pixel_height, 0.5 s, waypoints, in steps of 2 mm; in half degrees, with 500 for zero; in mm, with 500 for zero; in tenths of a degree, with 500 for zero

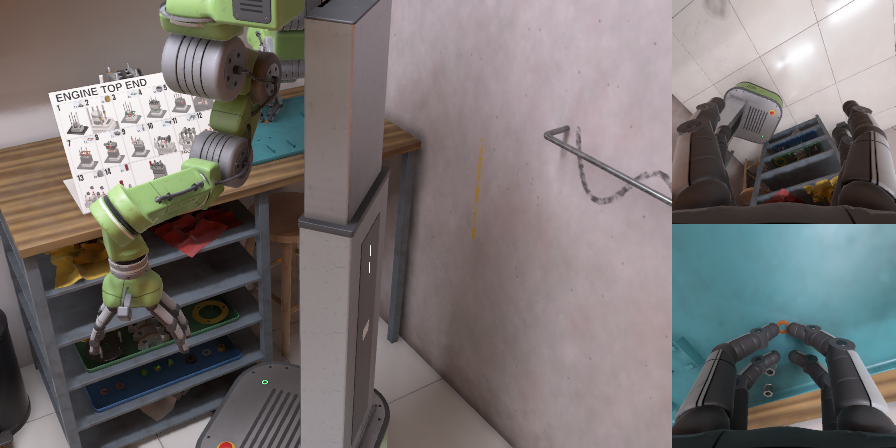R -195 963 2108, 0 100 0, -98 0 -18, 8, tips 18 -12 147, 18 12 146, -18 13 146, -18 -13 146. L -312 857 954, 0 100 0, -100 0 -5, 126, tips 18 74 147, 18 -74 147, -18 -74 147, -18 74 147. Base. Camera 1782, 1 54 84, 100 -2 0

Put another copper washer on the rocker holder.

R264115409500499500492t500508500i500493500m500493500r500507500 L140339462500500500500 B500500500
